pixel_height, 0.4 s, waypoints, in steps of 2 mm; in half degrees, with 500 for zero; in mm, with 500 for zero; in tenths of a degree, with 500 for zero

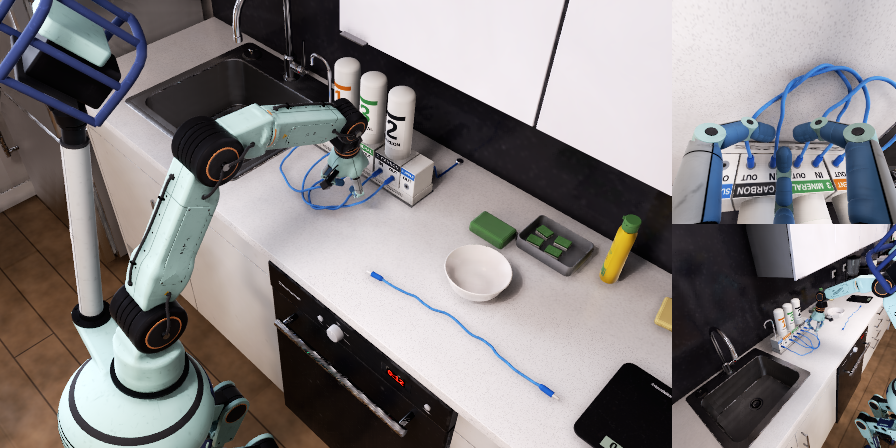R 31 1086 1225, 5 96 26, -43 -22 88, 22, tips 0 -19 132, 17 10 132, -16 9 133. Base. Camera 2080, 0 71 71, 100 0 0

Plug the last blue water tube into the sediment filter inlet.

R367220495490446499499t500499500i500500500m500500500 B500500500
